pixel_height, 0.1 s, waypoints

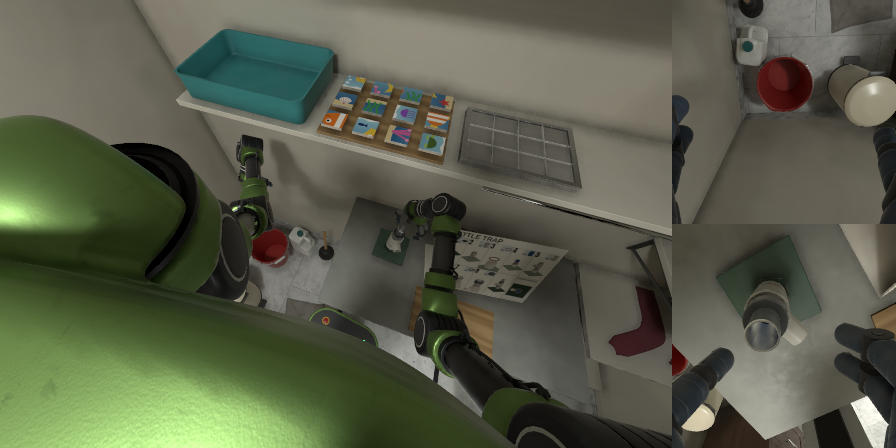R 280 786 383, 2 100 -2, 71 -3 -71, 72, tips 0 -45 145, 12 44 147, -12 44 146. L -344 831 566, 0 100 0, -45 0 -89, 126, tips 0 75 145, 12 -74 147, -12 -74 147. Base. Camera 1029, 0 89 45, 100 0 0

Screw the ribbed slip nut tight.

R415230267499500500507t500496500i500504500m500504501 L258194198500500500500 B500500500
